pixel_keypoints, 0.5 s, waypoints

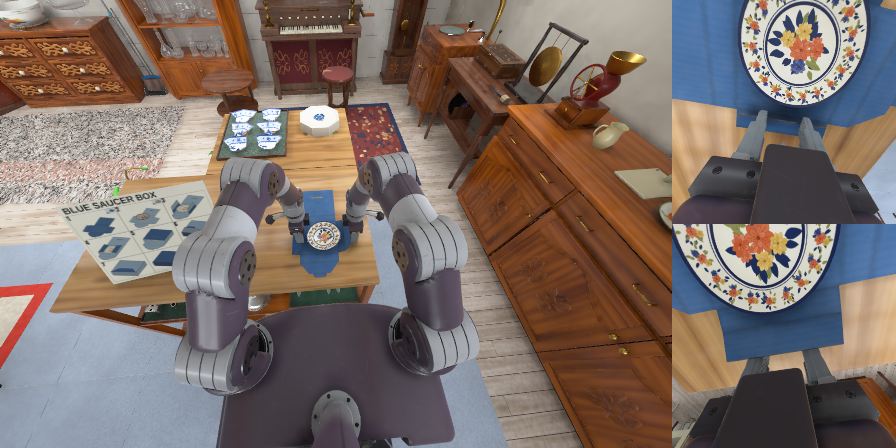R 70 37 911, 0 55 83, -8 -83 55, 47. L -141 39 889, 0 55 83, 8 83 -55, 47. Base. Camera 799, 0 -55 -83

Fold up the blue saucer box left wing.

R518486500 L454480469 B500500500
